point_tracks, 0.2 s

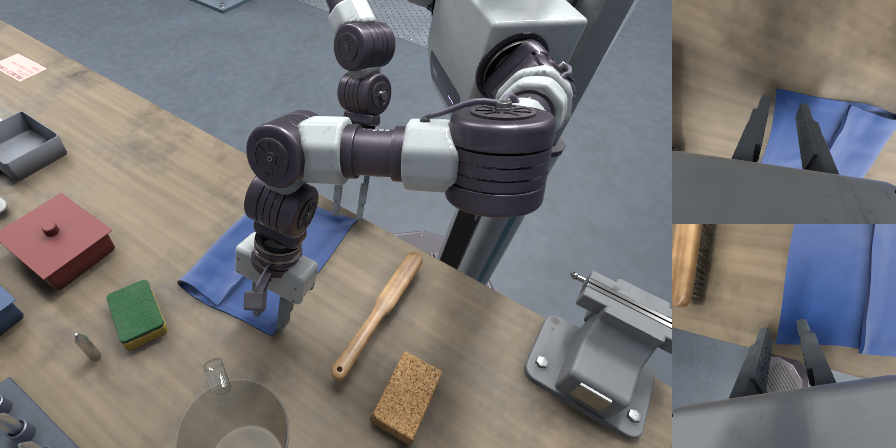R 21 -13 835, -12 95 29, -99 -15 8, 33. L -102 148 693, -15 77 62, -87 -40 29, 34. Camera 652, 5 -65 -76
0: (355.0, 152.9, 0.800)
1: (360.3, 218.2, 0.833)
2: (332.5, 214.0, 0.837)
10: (275.2, 262.8, 0.618)
11: (256.1, 309.5, 0.700)
12: (284.4, 325.4, 0.685)

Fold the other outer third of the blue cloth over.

0: (353.8, 161.5, 0.806)
1: (359.1, 226.1, 0.838)
2: (331.4, 221.8, 0.842)
10: (275.9, 269.2, 0.629)
11: (257.0, 314.4, 0.711)
12: (284.8, 330.1, 0.696)
